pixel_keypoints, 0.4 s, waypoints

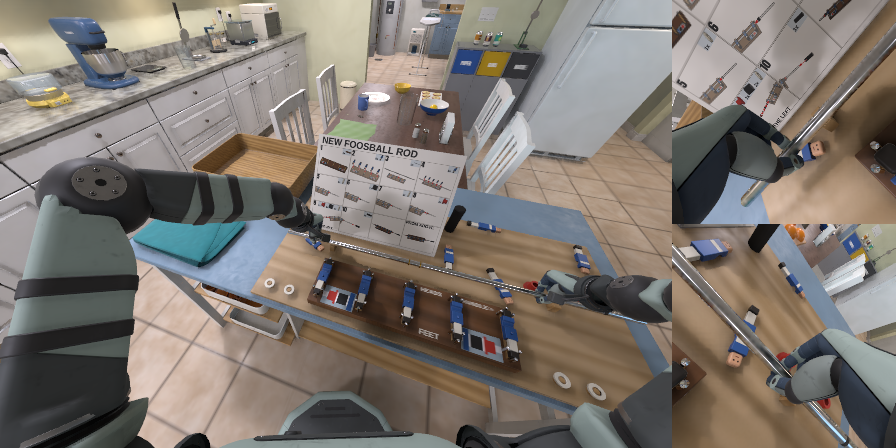R 491 178 539, -2 73 69, 32 -65 69, 0, tips 13 34 103, 14 44 104, 6 37 55, -8 35 49. L -60 43 671, -2 73 69, -33 64 -69, 0, tips 12 -29 104, 14 -44 105, 5 -37 55, -8 -34 49. Base. Camera 1413, 0 -68 -74

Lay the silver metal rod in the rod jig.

R751611402710658416707645418t501507498i501491497m500500499r500501498 L466502426468551434471544435t501490497i502511495m500499497r500499498 B500500500
